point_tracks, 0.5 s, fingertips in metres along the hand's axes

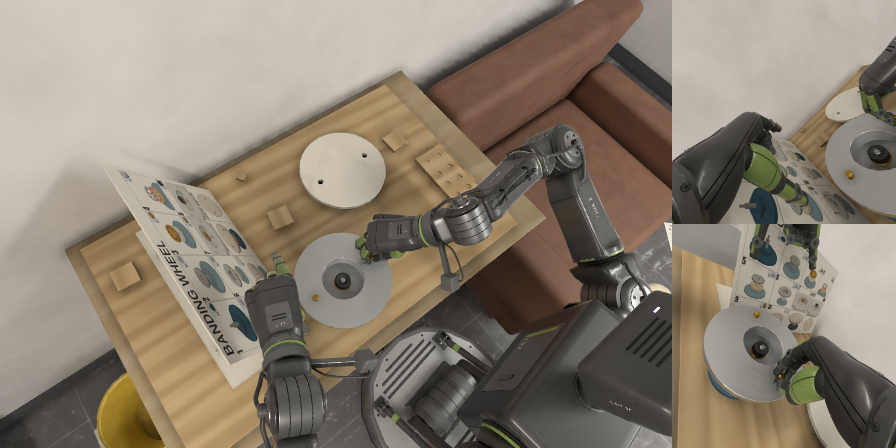R 77 66 817, -19 38 90, -98 -17 -13, 0, tips 17 41 123, 25 56 125, 5 55 125, -10 43 56, -22 41 51. L -90 111 675, -17 -2 98, 20 98 5, 71, tips 15 12 123, 15 -104 124, 6 -43 74, -10 -40 67, -21 -39 60. Base. Camera 904, 8 -40 -91
0: (391.0, 234.4, 0.709)
1: (377.3, 256.2, 0.819)
2: (367.8, 254.7, 0.816)
3 thumb: (0.017, 0.041, 0.123)
4 index: (0.025, 0.056, 0.125)
5 middle: (0.005, 0.055, 0.125)
6 ring: (-0.010, 0.043, 0.056)
7 little: (-0.022, 0.041, 0.051)
10: (285.3, 304.5, 0.557)
11: (287.3, 314.8, 0.678)
12: (276.1, 262.6, 0.673)
13 thumb: (0.015, 0.012, 0.123)
14 index: (0.015, -0.104, 0.124)
15 middle: (0.006, -0.043, 0.074)
16 ring: (-0.010, -0.040, 0.067)
17 little: (-0.021, -0.039, 0.060)
base: (0.000, 0.000, 0.000)

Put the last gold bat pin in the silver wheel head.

0: (390.9, 234.3, 0.708)
1: (382.7, 257.1, 0.819)
2: (362.1, 253.7, 0.813)
3 thumb: (0.015, 0.028, 0.124)
4 index: (0.024, 0.066, 0.125)
5 middle: (0.006, 0.065, 0.125)
6 ring: (-0.010, 0.042, 0.063)
7 little: (-0.021, 0.040, 0.058)
10: (285.4, 304.4, 0.557)
11: (287.2, 314.8, 0.678)
12: (276.0, 262.6, 0.673)
13 thumb: (0.016, 0.012, 0.123)
14 index: (0.015, -0.106, 0.124)
